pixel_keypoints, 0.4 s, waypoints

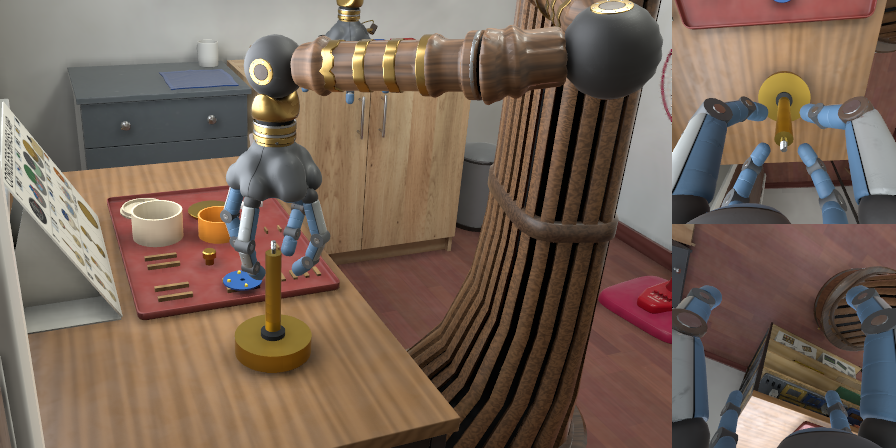R 27 -375 2049, -4 91 42, 9 42 -90, 195, tips 0 -110 179, 109 0 179, 0 109 179, -109 0 179. L -92 48 1106, -4 91 42, 45 -36 82, 63, tips 0 42 179, 42 0 179, 0 -41 179, -42 0 179. Base. Camera 681, 4 -91 -42

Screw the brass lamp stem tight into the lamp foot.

R511229500505280500513310500t500500500i500500500m500500500r500500500 L439435501450533496425561506t500492500i491500500m500508500r508500500 B500500500
